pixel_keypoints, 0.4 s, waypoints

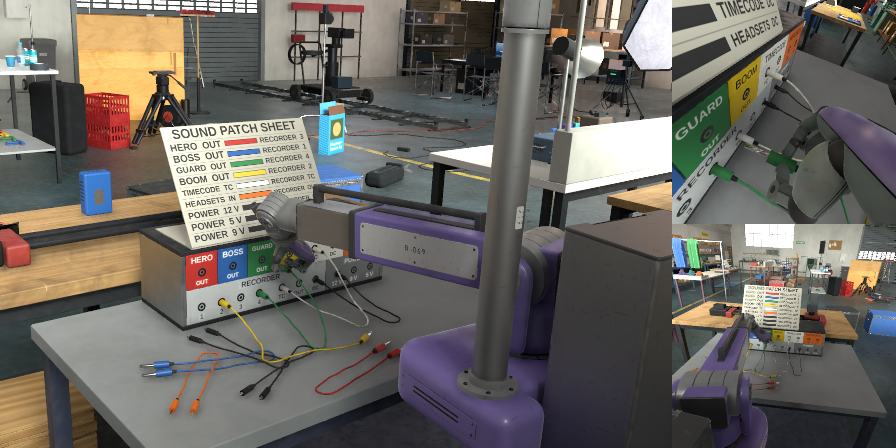R -123 118 1791, -33 81 48, 77 -6 64, 0, tips 18 36 105, 19 58 104, 7 33 70, -8 29 64, -17 31 57. Base. Camera 751, 4 -96 -28

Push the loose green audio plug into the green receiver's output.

R455508514436568512443566513t502518487i503484490m500500501r499500499l501500500 B500500500
